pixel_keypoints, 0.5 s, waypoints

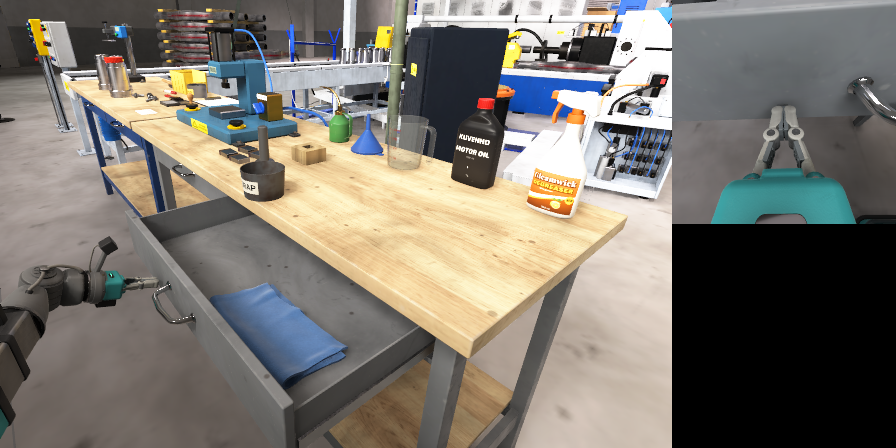R -403 128 843, 71 5 70, 65 36 -67, 0. Camera 1277, 2 -89 -45

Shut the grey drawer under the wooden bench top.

R292573552
